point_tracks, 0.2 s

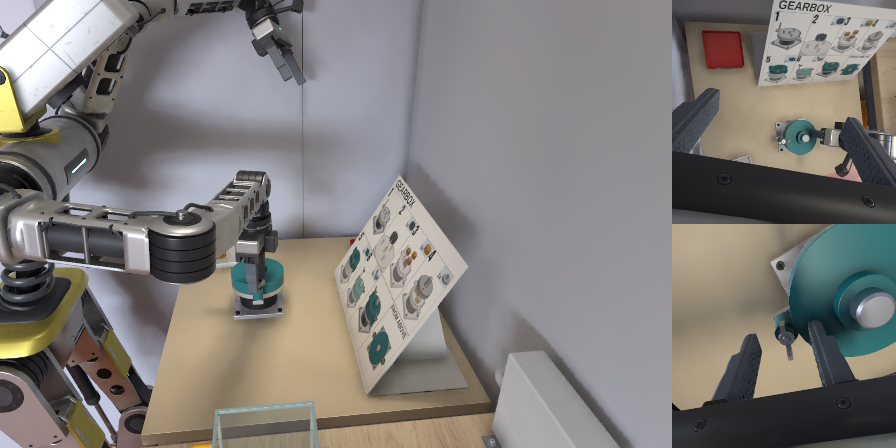R -165 118 1012, -2 90 43, 12 -43 90, 44. L -97 -334 1102, 48 87 9, -18 20 -96, 110. Base. Camera 655, 3 -90 -43
0: (253.0, 227.8, 0.960)
1: (251.6, 287.7, 0.983)
2: (259.6, 271.5, 1.040)
10: (266.6, 27.9, 1.091)
11: (284.4, 73.2, 1.039)
12: (299.6, 78.5, 1.165)
base: (0.000, 0.000, 0.000)

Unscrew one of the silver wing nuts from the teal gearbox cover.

0: (247.2, 228.6, 0.951)
1: (245.9, 289.1, 0.974)
2: (254.3, 272.6, 1.032)
10: (266.5, 28.0, 1.091)
11: (284.3, 73.2, 1.039)
12: (299.5, 78.6, 1.165)
